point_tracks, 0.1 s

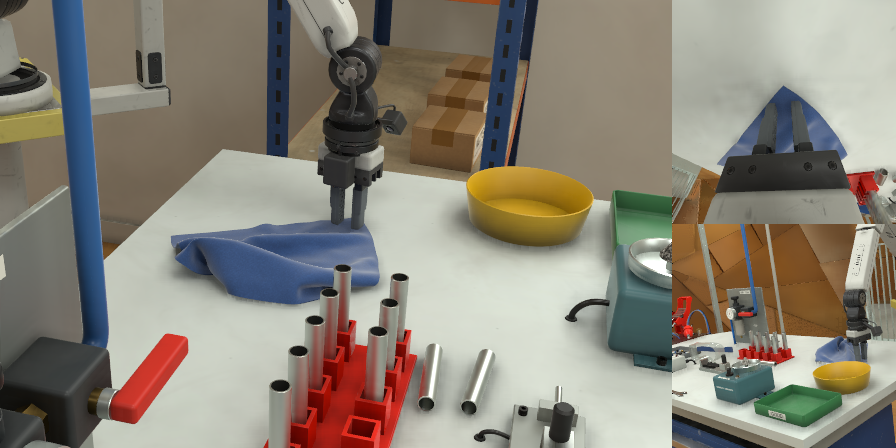R 14 -10 1086, -4 90 43, 89 23 -40, 16. Camera 1374, 4 -90 -43
0: (351.7, 121.9, 1.034)
1: (333.6, 211.5, 1.093)
2: (360.0, 218.3, 1.079)

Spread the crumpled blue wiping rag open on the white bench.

0: (360.6, 115.7, 1.058)
1: (342.4, 203.7, 1.118)
2: (368.4, 210.2, 1.104)
